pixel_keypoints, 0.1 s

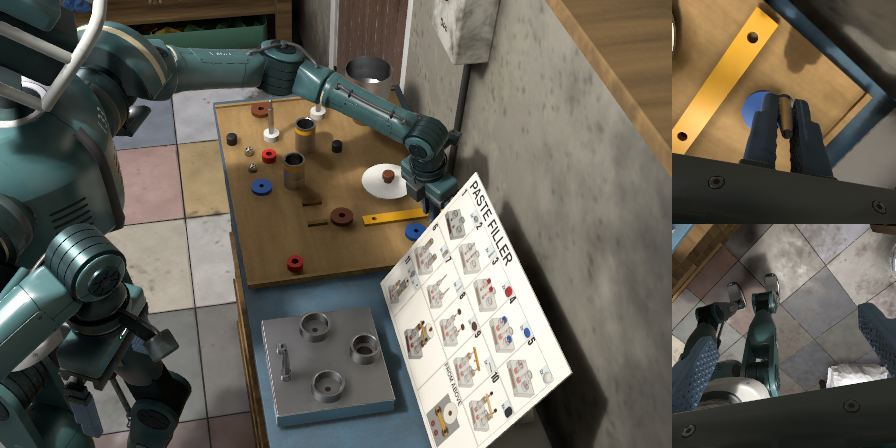R -253 185 988, -3 71 71, -30 67 -68, 110. L 186 -27 1663, 13 59 80, 62 58 -53, 11. Base. Camera 1227, 3 -71 -71

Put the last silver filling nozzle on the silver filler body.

R266640500 L570428481578493483572484480
